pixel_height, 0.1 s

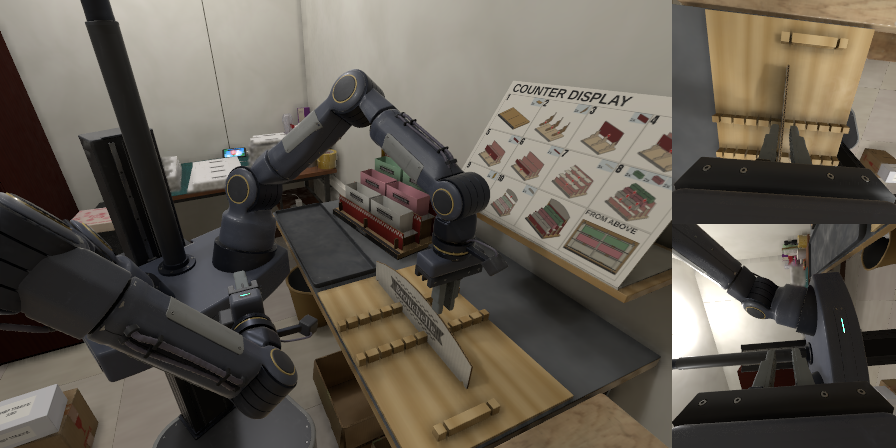R -191 394 508, -36 0 93, 0 100 0, 22. L 187 448 498, -1 100 0, -93 0 -38, 15. Base. Camera 585, -2 47 88, 100 4 0

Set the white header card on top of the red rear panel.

R241283190 L442308126499500500500 B500500500
